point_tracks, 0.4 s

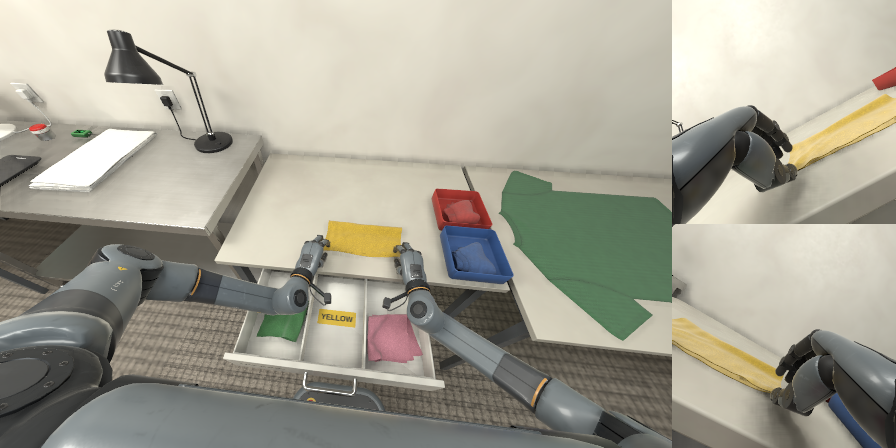R 206 108 758, -7 -8 99, 11 -99 -8, 18, tips 17 30 123, 25 64 125, 6 64 124, -13 41 67. L -38 89 773, 29 -4 96, -8 99 7, 18, tips 17 -30 123, 25 -64 125, 6 -64 125, -13 -40 67. Base. Head 6 50. Camera 1485, 0 -64 -77
0: (411.1, 264.9, 0.639)
1: (396.0, 260.8, 0.759)
2: (397.4, 249.8, 0.756)
3: (0.017, 0.030, 0.123)
4: (0.025, 0.064, 0.125)
5: (0.006, 0.064, 0.124)
6: (-0.013, 0.041, 0.067)
10: (310.1, 255.5, 0.658)
11: (323.5, 254.6, 0.774)
12: (324.4, 243.7, 0.771)
13: (0.017, -0.030, 0.123)
14: (0.025, -0.064, 0.125)
15: (0.006, -0.064, 0.125)
16: (-0.013, -0.040, 0.067)
base: (0.000, 0.000, 0.000)
head: (0.104, 0.874)

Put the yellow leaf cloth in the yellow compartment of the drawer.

0: (411.6, 264.0, 0.636)
1: (396.2, 261.1, 0.756)
2: (397.6, 249.4, 0.754)
3: (0.017, 0.029, 0.124)
4: (0.025, 0.065, 0.125)
5: (0.006, 0.065, 0.124)
10: (309.7, 255.0, 0.655)
11: (323.2, 254.8, 0.771)
12: (324.1, 243.3, 0.768)
13: (0.017, -0.029, 0.124)
14: (0.025, -0.064, 0.124)
15: (0.006, -0.065, 0.124)
base: (0.000, 0.000, 0.001)
